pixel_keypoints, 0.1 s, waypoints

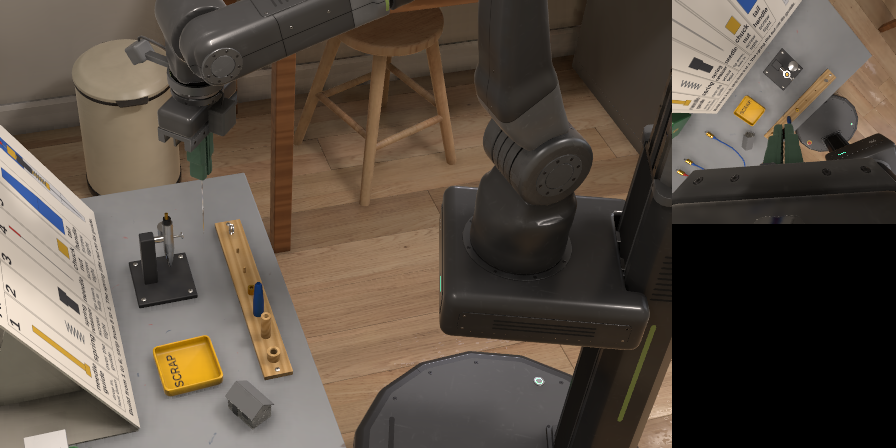R -172 -73 1430, -5 72 69, 44 -60 66, 2. Camera 1991, 5 -73 -69

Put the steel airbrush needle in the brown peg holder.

R404356494400471496410462492
